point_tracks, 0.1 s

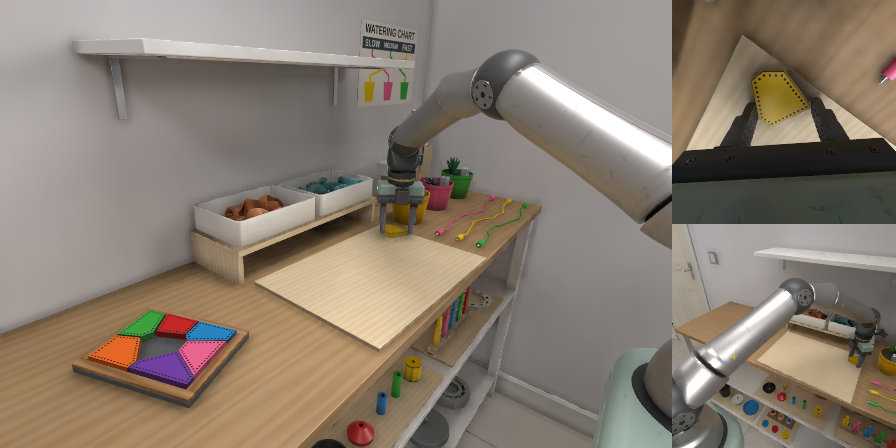R 156 11 1019, -3 93 36, 100 3 1, 61. Base. Camera 401, 3 -93 -36
0: (399.8, 182.0, 0.976)
1: (379.8, 226.7, 1.019)
2: (411.1, 227.6, 1.020)
base: (0.000, 0.000, 0.000)

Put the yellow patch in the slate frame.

0: (400.3, 178.2, 0.972)
1: (380.8, 223.2, 1.014)
2: (411.2, 224.1, 1.015)
